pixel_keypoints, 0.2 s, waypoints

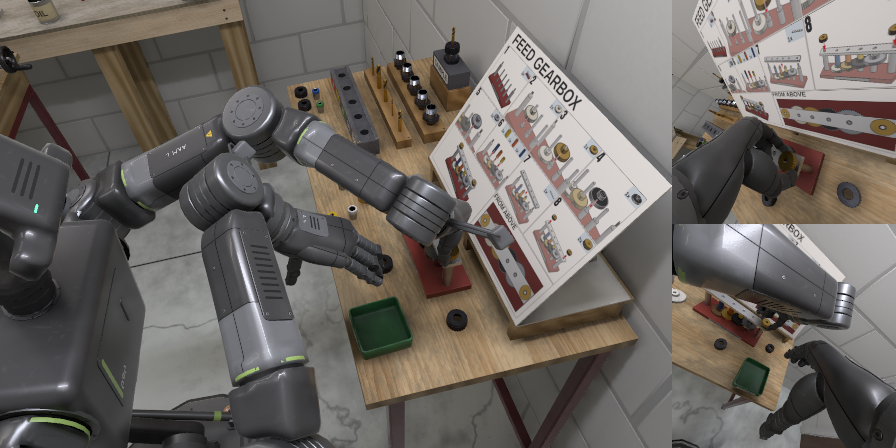R -6 67 710, 10 66 74, 98 -17 2, 96, tips 15 -12 123, 21 106 124, 4 106 125, -13 107 122, -28 104 102. L 191 44 839, 10 66 75, -47 69 -55, 16, tips 15 -25 124, 16 -67 126, 7 -45 63, -10 -43 56, -22 -42 51. Base. Camera 782, -10 -66 -74

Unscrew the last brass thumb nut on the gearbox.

R485484500455579500535558500 L618462500604548501620526498t500505500i500494500m500501502r500501501l500501501
